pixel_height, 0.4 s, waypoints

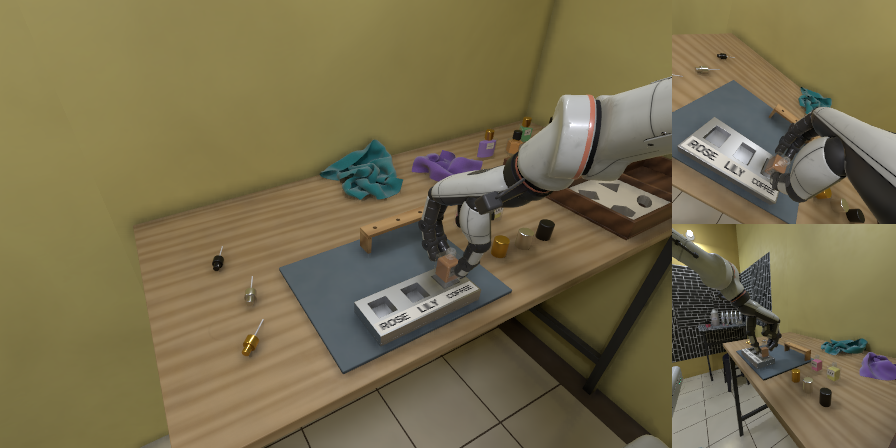R 179 432 503, -1 100 0, -47 -1 88, 29, tips 21 42 177, 33 93 178, 9 93 178, -14 60 80, -31 60 72. Camera 513, -2 58 82, 100 3 0

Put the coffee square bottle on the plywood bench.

R450253091500500500485t501510497i499495499m500495498r500500500l501500500
